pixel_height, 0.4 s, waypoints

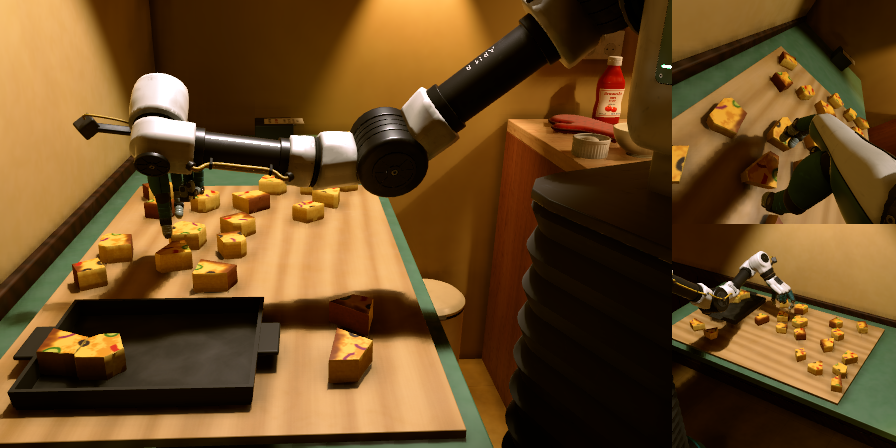R -259 345 918, 1 100 0, -13 1 99, 70, tips 15 4 124, 24 89 126, 7 89 126, -10 40 66, -21 39 59. Base. Camera 439, 0 36 93, 100 -1 0

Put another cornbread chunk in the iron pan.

R169218096500500500500t500499500i500500500m500500500r500500500l500500500 B498493494
